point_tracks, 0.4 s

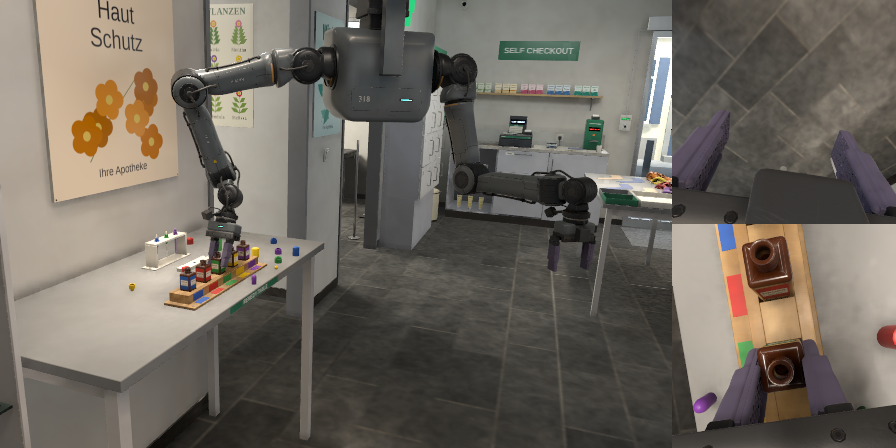R -362 117 1668, -16 98 -13, -94 -11 32, 34. L 641 113 1494, -3 97 24, -97 3 -25, 94. Base. Camera 1473, 3 -97 -24
0: (224.3, 222.9, 1.684)
1: (224.8, 262.2, 1.659)
2: (209.6, 260.0, 1.676)
10: (573.9, 221.9, 1.465)
11: (549.9, 265.2, 1.480)
12: (585.6, 263.2, 1.509)
base: (0.000, 0.000, 0.000)

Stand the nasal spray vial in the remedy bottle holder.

0: (224.4, 223.6, 1.684)
1: (226.7, 263.2, 1.658)
2: (207.8, 260.4, 1.679)
